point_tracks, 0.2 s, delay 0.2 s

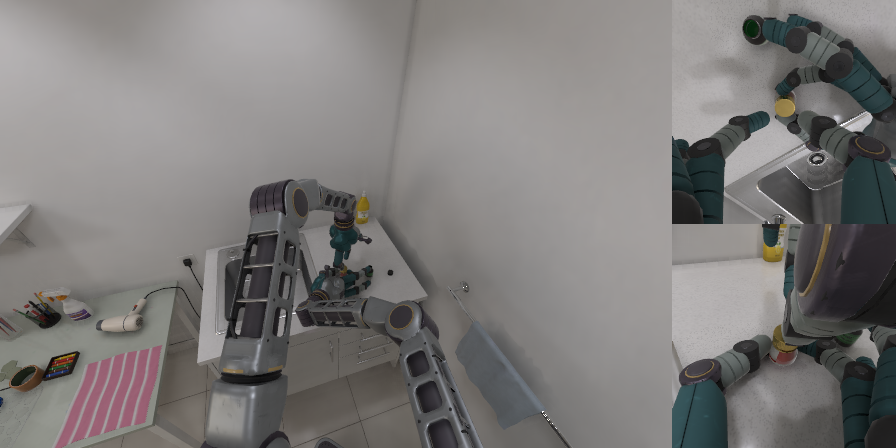R 33 236 1306, 40 -30 87, 92 12 -39, 33, tips 0 -33 231, 37 124 232, 0 28 233, -37 128 230. L 37 174 1260, 2 74 68, -36 64 -68, 41, tips 0 36 232, 37 -156 213, 0 -34 235, -37 -157 213. Camera 1056, 0 -76 -65
0: (331.7, 283.0, 1.202)
1: (336.9, 270.0, 1.317)
2: (346.8, 272.0, 1.296)
3: (0.000, -0.033, 0.231)
4: (0.037, 0.124, 0.232)
5: (0.000, 0.028, 0.233)
6: (-0.037, 0.128, 0.230)
10: (342.9, 242.2, 1.178)
11: (340.6, 264.4, 1.239)
12: (345.0, 255.0, 1.281)
13: (0.000, 0.036, 0.232)
14: (0.037, -0.156, 0.213)
15: (0.000, -0.034, 0.235)
16: (-0.037, -0.157, 0.213)

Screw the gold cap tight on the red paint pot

0: (331.8, 283.2, 1.203)
1: (338.2, 270.4, 1.314)
2: (345.3, 271.9, 1.300)
3: (0.000, -0.010, 0.222)
4: (0.037, 0.125, 0.232)
5: (0.000, -0.005, 0.219)
6: (-0.037, 0.125, 0.231)
10: (343.8, 240.0, 1.169)
11: (345.6, 263.0, 1.227)
12: (340.4, 252.5, 1.273)
13: (0.000, 0.040, 0.232)
14: (0.037, -0.164, 0.206)
15: (0.000, -0.037, 0.235)
16: (-0.037, -0.164, 0.206)
